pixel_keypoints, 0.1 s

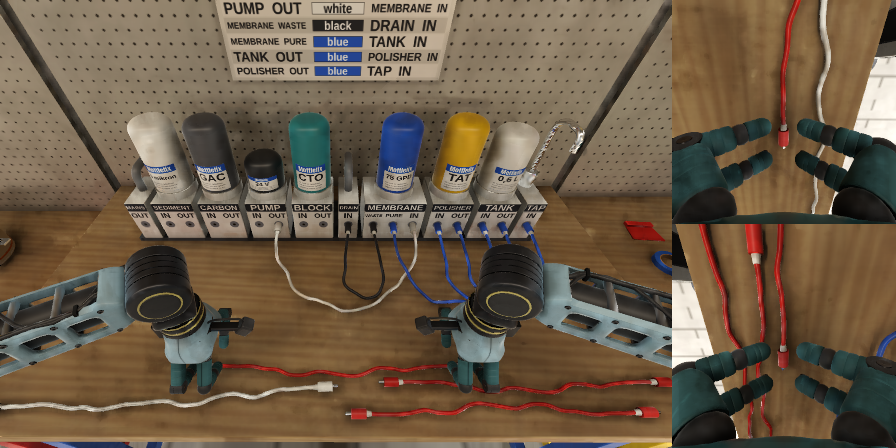R 204 224 523, 0 71 70, 0 -70 71, 22, tips 19 -19 109, 19 19 109, -19 18 109, -19 -19 109. L -207 225 522, 0 71 71, 0 71 -71, 21, tips 19 19 109, 19 -19 109, -19 -19 109, -19 19 109. Base. Head 0 45. Camera 568, 0 -71 -71

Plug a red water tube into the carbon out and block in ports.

R640652514621720513615683512t500500500i500500500m500500500r500500500 L354652513374724508382682514t500500500i500500500m500500500r500500500 B500500500 E500499
